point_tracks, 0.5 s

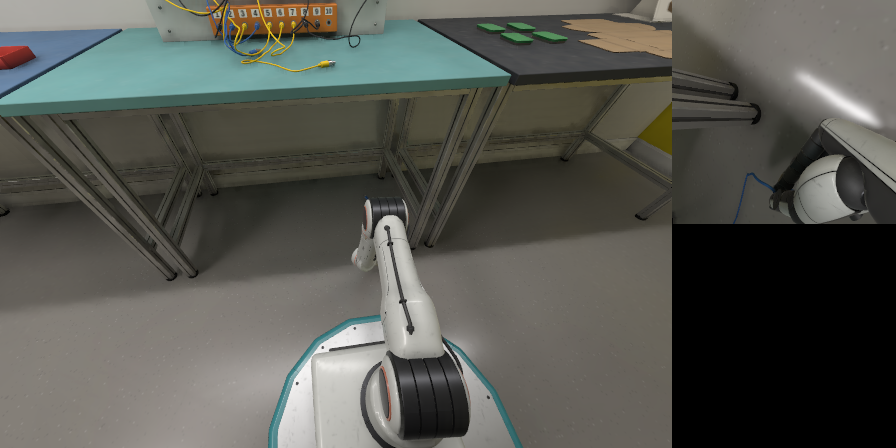R 226 79 1255, 10 -58 81, 51 73 46, 0, tips 22 59 177, 23 74 179, 9 64 89, -14 61 79, -31 59 72. Base. Head -8 49. Camera 1073, 0 -66 -75
0: (380.4, 254.8, 1.158)
1: (378.4, 237.2, 1.250)
2: (380.1, 239.9, 1.259)
3: (0.022, 0.059, 0.177)
4: (0.023, 0.074, 0.179)
5: (0.009, 0.064, 0.089)
6: (-0.014, 0.061, 0.079)
7: (-0.031, 0.059, 0.072)
base: (0.000, 0.000, 0.000)
head: (-0.136, 0.849)

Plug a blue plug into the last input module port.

0: (380.4, 254.7, 1.158)
1: (378.4, 237.2, 1.250)
2: (380.1, 239.9, 1.260)
3: (0.024, 0.086, 0.167)
4: (0.029, 0.046, 0.167)
5: (0.009, 0.064, 0.090)
head: (-0.133, 0.849)
